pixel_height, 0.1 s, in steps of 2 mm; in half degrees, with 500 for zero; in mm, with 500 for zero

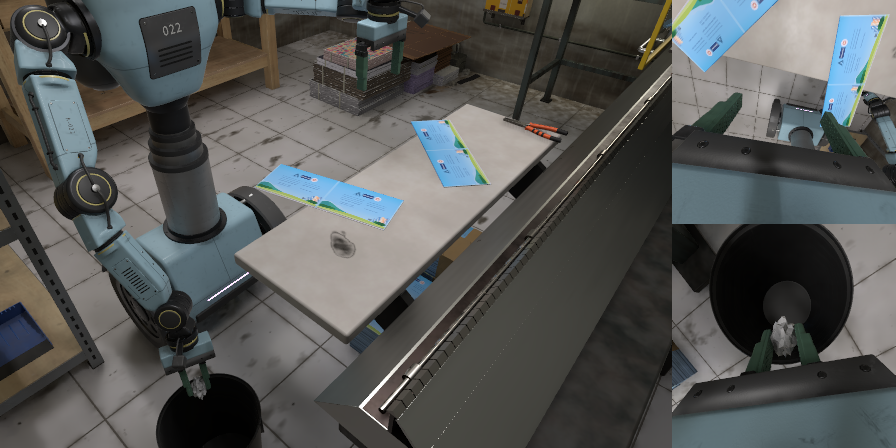R -319 990 596, 15 94 -30, -90 0 -44, 31. L 96 403 995, 0 100 0, -67 0 -75, 110. Camera 1315, 0 64 77, 100 0 0

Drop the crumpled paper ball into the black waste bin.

R198385163500500500490 L378075456
